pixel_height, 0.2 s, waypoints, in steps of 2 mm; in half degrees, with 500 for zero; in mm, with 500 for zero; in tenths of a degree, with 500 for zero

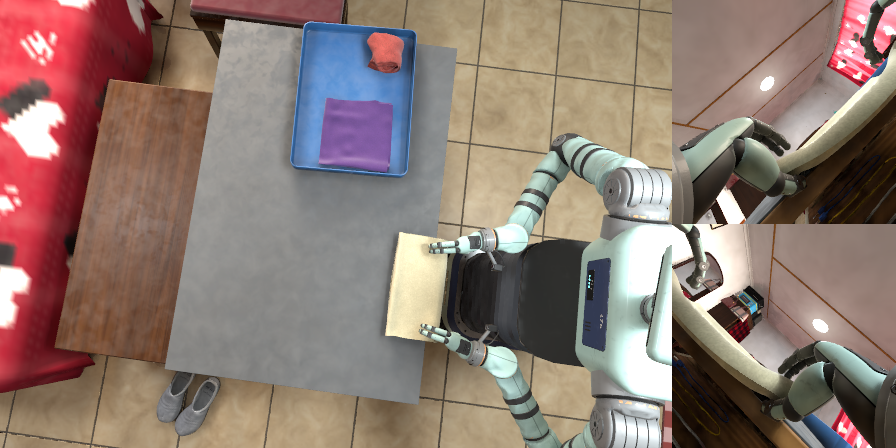R 268 1212 76, -82 57 -7, -57 -82 -5, 39, tips 13 13 104, 17 65 105, 4 65 105. L 239 1211 -135, -77 58 29, 54 82 -20, 38, tips 13 -14 105, 18 -65 105, 3 -66 105. Base. Camera 2034, 0 99 12, 100 0 0

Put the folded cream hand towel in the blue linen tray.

R436249411500500500501t500500500i500499500m500499500 L427329411500500500501t500500500i500500500m500501500 B500500500
